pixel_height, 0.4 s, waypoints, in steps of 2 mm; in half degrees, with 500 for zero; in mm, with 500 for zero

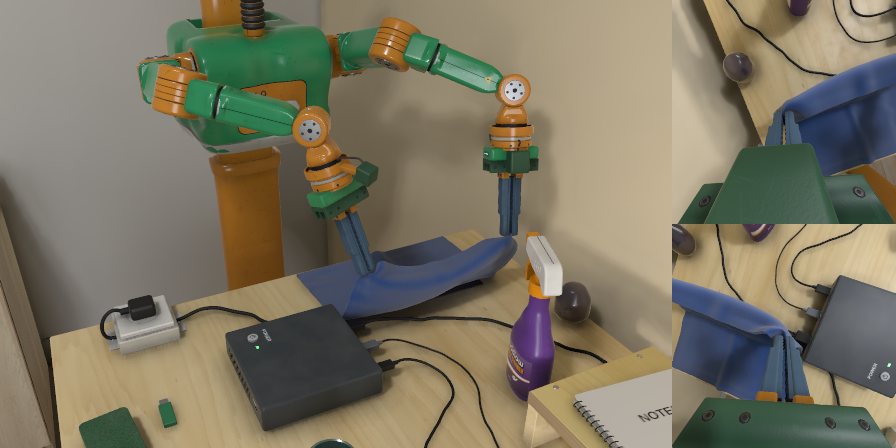R 32 557 869, 32 93 -16, -75 15 -64, 3. L 279 559 978, 1 96 -28, -99 -3 -15, 3. Camera 1420, -1 49 87, 100 2 0

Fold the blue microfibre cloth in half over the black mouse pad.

R373284423506530485501 L517247421490470510501
